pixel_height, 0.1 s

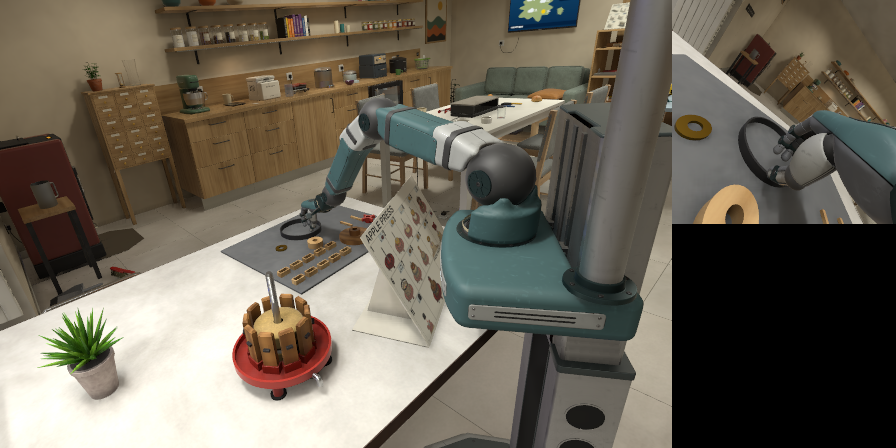R -152 598 1302, -17 95 26, -51 -31 80, 18, tips 15 30 125, 24 64 126, 6 64 126. Base. Camera 656, -4 42 91, 100 9 0

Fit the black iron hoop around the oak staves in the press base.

R308225054500500500501t500500500i500500500 B500500500
